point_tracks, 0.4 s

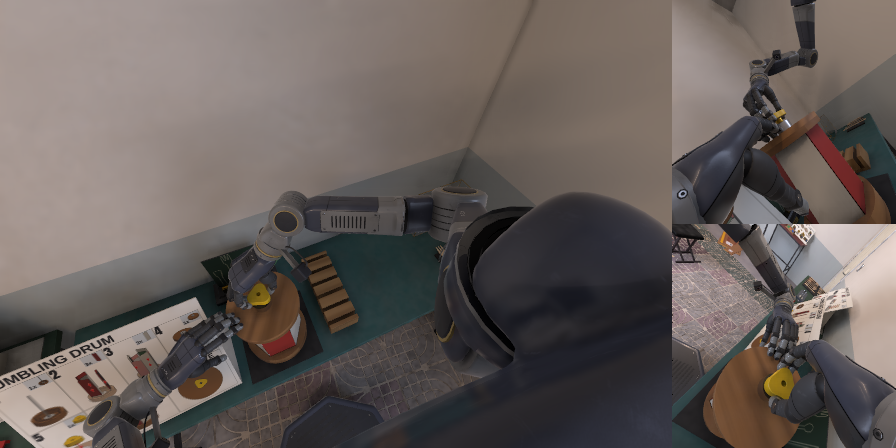R -175 161 643, 1 61 79, -88 38 -29, 39, tips 16 21 124, 25 75 125, 6 74 125, -9 41 58, -21 40 52. L -248 275 662, 57 -8 81, -43 82 39, 96, tips 15 12 123, 21 -105 124, 4 -106 125, -12 -107 122, -28 -104 102. Base. Camera 886, 0 -61 -79
0: (244.0, 268.3, 0.548)
1: (269.9, 288.3, 0.651)
2: (245.1, 300.2, 0.634)
3: (0.016, 0.021, 0.124)
4: (0.025, 0.075, 0.125)
5: (0.006, 0.074, 0.125)
6: (-0.009, 0.041, 0.058)
7: (-0.021, 0.040, 0.052)
10: (175.1, 366.9, 0.564)
11: (221.4, 357.1, 0.684)
12: (235.6, 324.4, 0.639)
13: (0.015, 0.012, 0.123)
14: (0.021, -0.105, 0.124)
15: (0.004, -0.106, 0.125)
16: (-0.012, -0.107, 0.122)
17: (-0.028, -0.104, 0.102)
base: (0.000, 0.000, 0.000)

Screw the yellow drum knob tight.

0: (244.0, 269.1, 0.549)
1: (266.8, 296.5, 0.641)
2: (248.8, 292.3, 0.647)
3: (0.017, 0.033, 0.122)
4: (0.022, 0.065, 0.124)
5: (0.006, 0.067, 0.123)
6: (-0.010, 0.041, 0.056)
10: (177.2, 366.7, 0.569)
11: (222.6, 357.3, 0.687)
12: (236.7, 326.4, 0.647)
14: (0.021, -0.091, 0.128)
15: (0.004, -0.098, 0.127)
